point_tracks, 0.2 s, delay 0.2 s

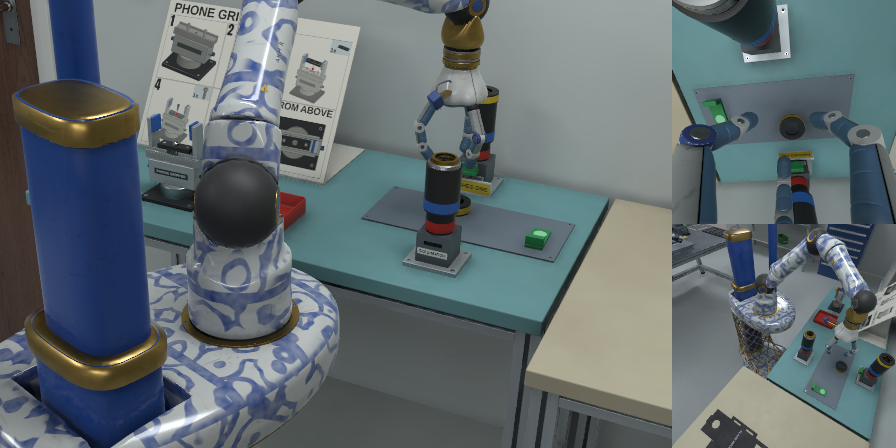R 198 -119 1643, -2 90 43, -49 -38 79, 67, tips 0 -42 147, 36 20 147, -36 21 147. Base. Camera 1619, 2 -89 -45
0: (458.7, 81.7, 1.591)
1: (469.2, 159.9, 1.609)
2: (438.9, 143.0, 1.677)
3: (0.000, -0.042, 0.147)
4: (0.036, 0.020, 0.147)
5: (-0.036, 0.021, 0.147)
base: (0.000, 0.000, 0.000)

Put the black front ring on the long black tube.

0: (460.2, 114.5, 1.671)
1: (477.9, 185.1, 1.704)
2: (432.1, 174.4, 1.742)
5: (-0.036, 0.021, 0.146)
